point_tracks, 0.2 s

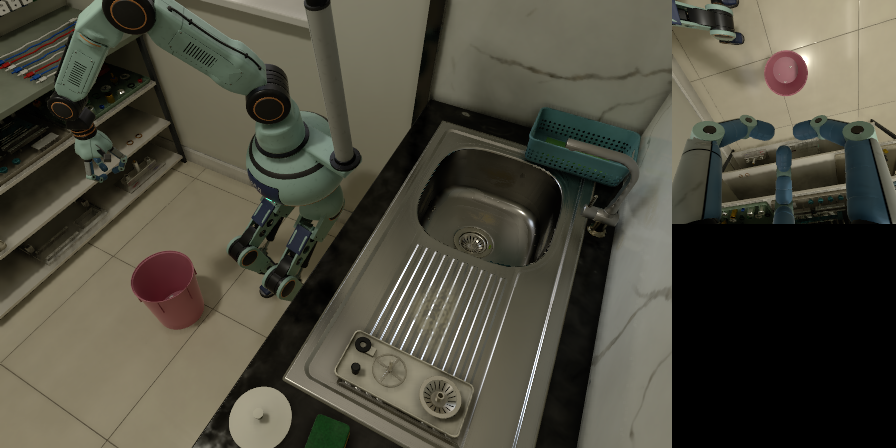R -676 -149 1311, 2 64 77, -96 23 -17, 24, tips 0 -20 132, 17 10 133, -17 10 133. Base. Camera 1714, -1 -64 -77
0: (90.1, 141.2, 1.220)
1: (115.6, 171.3, 1.315)
2: (100.3, 174.3, 1.308)
3: (0.000, -0.020, 0.132)
4: (0.017, 0.010, 0.133)
5: (-0.017, 0.010, 0.133)
base: (0.000, 0.000, 0.000)

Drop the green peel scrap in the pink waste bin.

0: (81.4, 125.7, 1.180)
1: (108.3, 157.9, 1.275)
2: (92.6, 161.0, 1.268)
3: (0.000, -0.019, 0.132)
5: (-0.017, 0.010, 0.132)
